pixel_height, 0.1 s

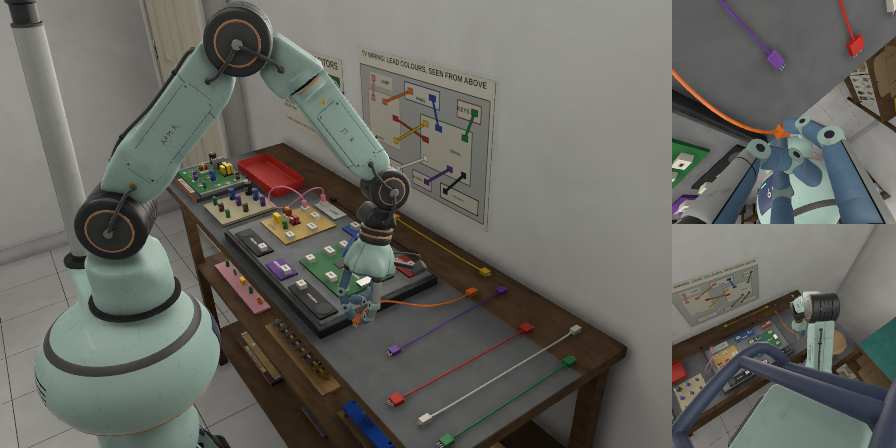R -6 675 848, -23 94 -23, -61 -33 -72, 21, tips 0 28 102, 11 1 146, -15 4 149. Base. Camera 758, -4 49 87, 100 8 0

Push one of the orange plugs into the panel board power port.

R365297109515484485485t500500499i486498494m515497493 B500500500
